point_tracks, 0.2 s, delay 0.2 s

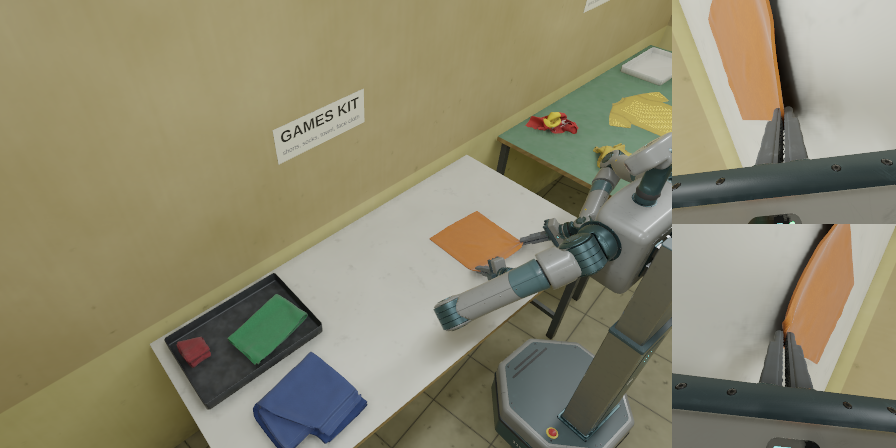R 811 74 2152, -68 24 69, -61 -72 -34, 4. L 591 187 2051, -27 -5 96, 29 95 13, 3. Base. Camera 1625, -6 -72 -70
0: (550.0, 233.7, 2.069)
1: (524.2, 242.0, 2.156)
2: (521.5, 238.1, 2.148)
10: (495.5, 272.7, 1.936)
11: (479.3, 271.1, 2.053)
12: (477.9, 265.8, 2.050)
base: (0.000, 0.000, 0.000)

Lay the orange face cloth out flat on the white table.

0: (550.0, 233.6, 2.069)
1: (525.2, 243.5, 2.159)
2: (520.4, 236.5, 2.145)
10: (495.6, 272.9, 1.936)
11: (479.8, 273.2, 2.054)
12: (477.4, 263.7, 2.048)
